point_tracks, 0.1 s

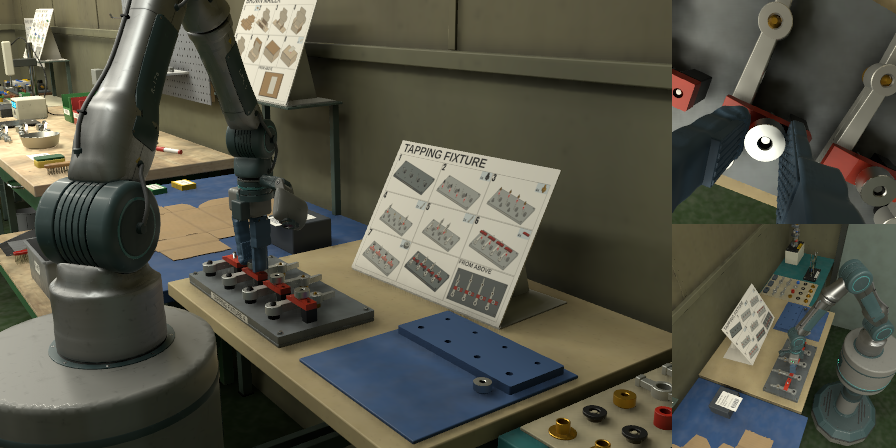R -151 79 1505, 2 96 28, 67 19 -72, 26. Base. Camera 560, -3 -96 -28
0: (254.4, 203.8, 1.472)
1: (250.8, 260.6, 1.522)
2: (264.8, 266.0, 1.489)
base: (0.000, 0.000, 0.000)

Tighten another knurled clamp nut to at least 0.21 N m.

0: (250.9, 204.5, 1.469)
1: (253.8, 262.4, 1.512)
2: (254.8, 265.7, 1.493)
